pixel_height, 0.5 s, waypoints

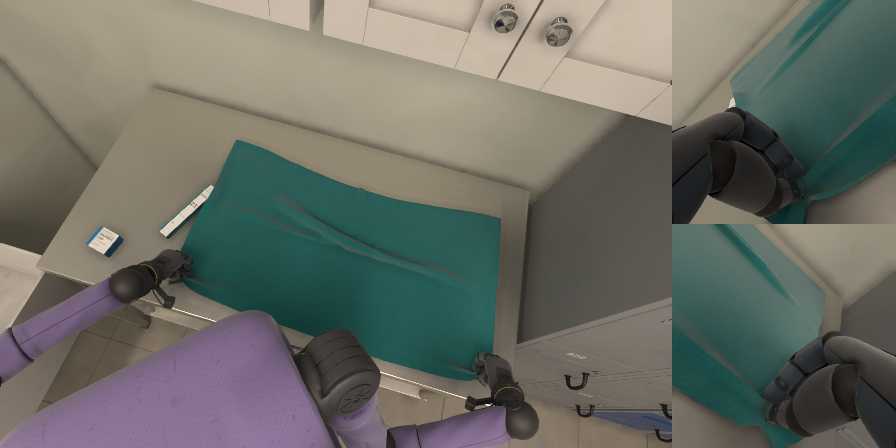R 422 1013 82, 0 100 1, 26 -1 97, 0, tips 17 32 106, 26 46 107, 7 46 107. L -328 1014 318, 0 100 1, -36 1 -93, 0, tips 17 -31 106, 26 -44 106, 7 -44 106. Camera 1034, 6 91 42, 100 -7 0

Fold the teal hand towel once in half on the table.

R483369043500500500500t505534481i500478486m500487493 L179268042500500500500t504466482i500521486m500512493
